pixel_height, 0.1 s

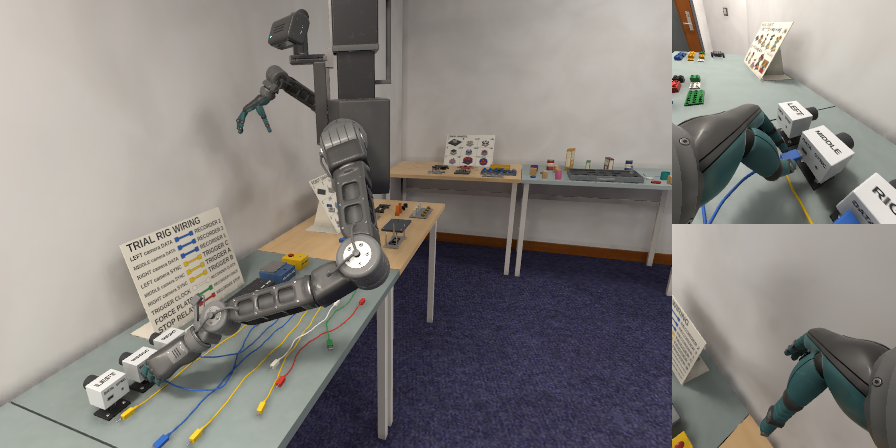R -328 129 1665, 0 100 0, -100 0 3, 96, tips 15 -12 123, 21 106 124, 4 106 125, -13 107 122. L -454 620 821, -53 76 36, 58 2 82, 5, tips 17 -32 124, 16 -60 125, 7 -45 62, -10 -43 56. Base. Camera 681, -1 30 95, 100 4 0

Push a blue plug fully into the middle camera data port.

R254129552 L155372062495496499495t500493498i501506498m500500500r500501501 B500500500
